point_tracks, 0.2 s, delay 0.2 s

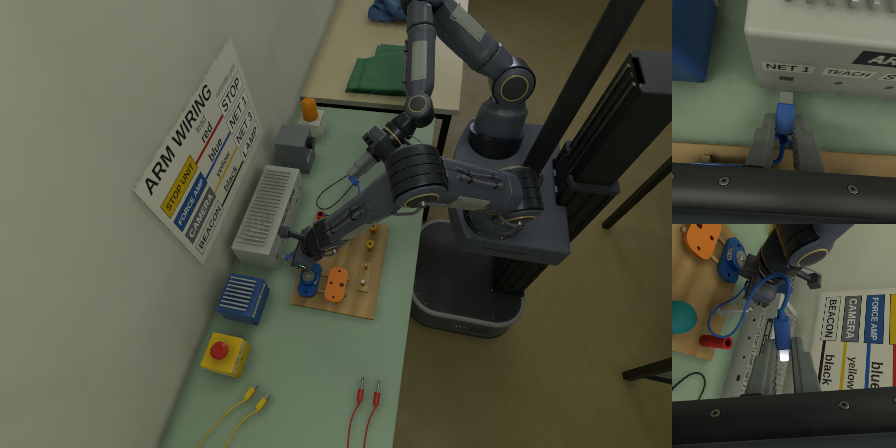R 48 -131 942, -72 68 16, -47 -30 -83, 13. L -125 99 1057, -49 34 80, 23 -84 49, 15. Base. Camera 982, -8 -52 -85
0: (387.9, 139.2, 0.923)
1: (356.1, 174.9, 0.956)
2: (350.7, 169.6, 0.928)
10: (309.9, 245.1, 0.961)
11: (293.7, 251.7, 1.066)
12: (290.3, 262.3, 1.049)
base: (0.000, 0.000, 0.000)

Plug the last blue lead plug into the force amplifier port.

0: (386.6, 141.3, 0.940)
1: (357.7, 178.3, 0.948)
2: (355.6, 175.2, 0.930)
10: (309.8, 245.2, 0.960)
11: (292.9, 254.0, 1.062)
12: (290.9, 260.2, 1.052)
